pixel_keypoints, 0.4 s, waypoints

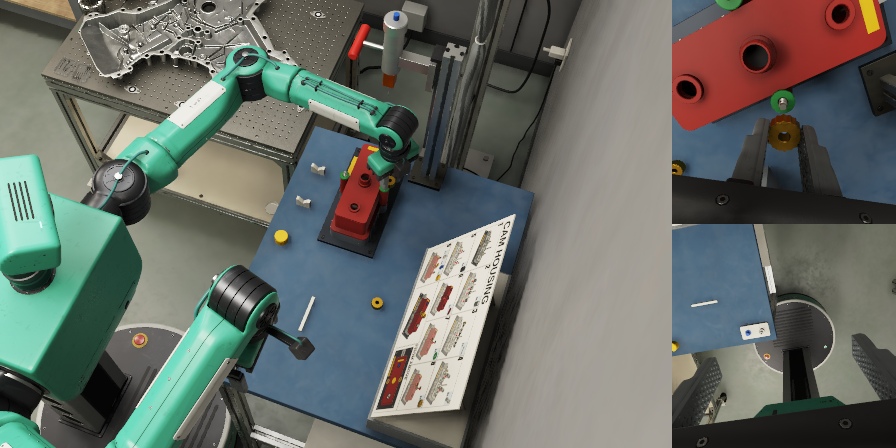R -125 199 1198, -1 48 88, -34 82 -45, 110. L 126 -102 1776, -1 47 88, 82 -50 27, 25. Base. Camera 1672, 1 -48 -88

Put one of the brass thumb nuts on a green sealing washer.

R413646500 L552388506551427504546435507 B500500500
